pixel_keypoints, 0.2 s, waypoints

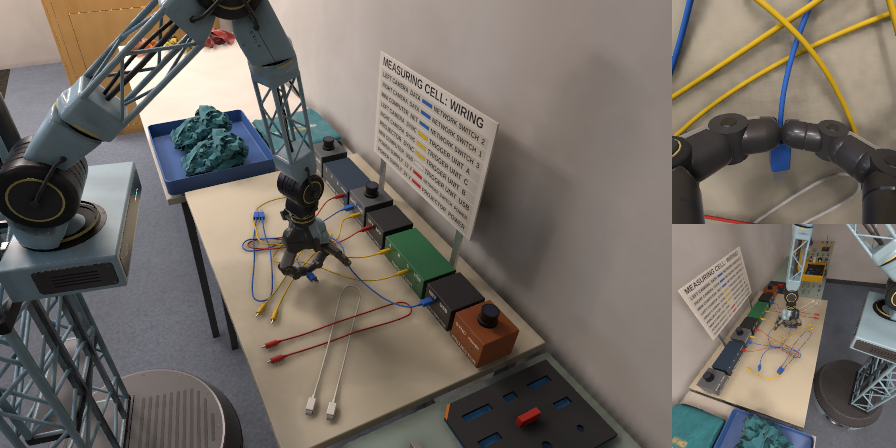R -76 127 1257, 2 78 63, 83 -36 42, 0, tips 0 -14 157, 30 108 170, 0 8 160, -30 108 170. Base. Camera 909, 1 -79 -62

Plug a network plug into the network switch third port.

R468518500467573498475566501t500503498i500494503m500496497r500498501 B500500500
